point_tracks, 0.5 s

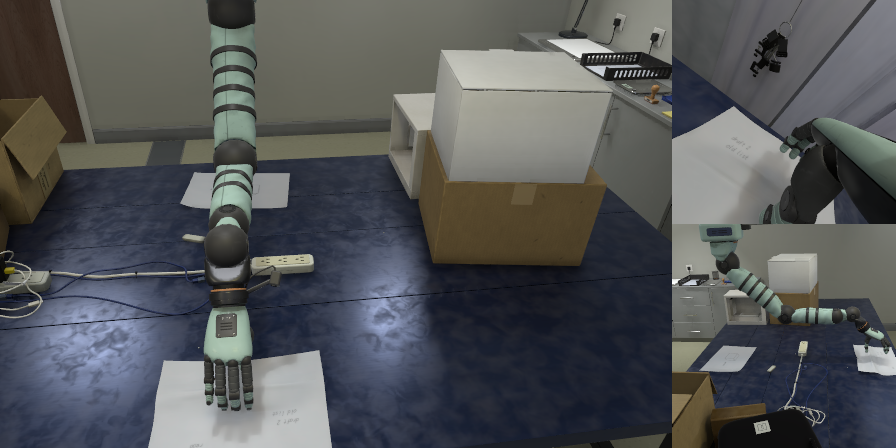R -159 272 910, -1 88 48, 13 48 -87, 74, tips 15 2 125, 25 91 125, 5 91 125, -15 92 122, -37 91 109. Base. Camera 1019, 2 -84 -55
0: (236.7, 327.3, 0.852)
1: (242.9, 362.6, 0.951)
2: (241.7, 403.1, 0.869)
3: (0.015, 0.002, 0.125)
4: (0.025, 0.091, 0.125)
5: (0.005, 0.091, 0.125)
6: (-0.015, 0.092, 0.122)
7: (-0.037, 0.091, 0.109)
base: (0.000, 0.000, 0.000)

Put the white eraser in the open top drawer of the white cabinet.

0: (231.7, 282.2, 0.886)
1: (238.3, 331.6, 0.968)
2: (236.4, 360.5, 0.878)
3: (0.015, 0.001, 0.125)
4: (0.024, 0.092, 0.125)
6: (-0.015, 0.093, 0.122)
7: (-0.038, 0.092, 0.109)
